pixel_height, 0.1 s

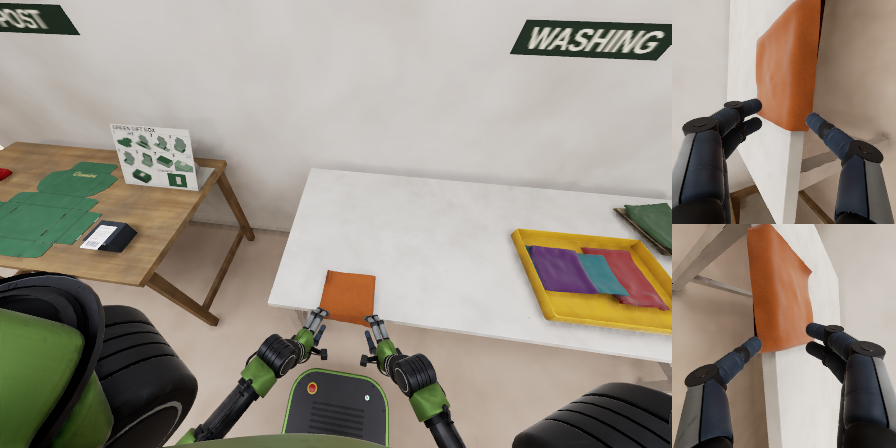R 110 814 203, -32 48 82, 6 -85 52, 48, tips 0 -33 145, 12 32 146, -12 32 146. L -44 815 223, 47 49 73, -7 85 -52, 48, tips 0 33 145, 12 -32 147, -12 -32 147. Base. Head 8 52. Camera 862, 0 79 62, 100 0 0

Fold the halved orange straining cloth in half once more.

R366329025505505499510t500495500i500505500m500505500 L322323026505501499509t500505500i500495500m500495500 B500500500
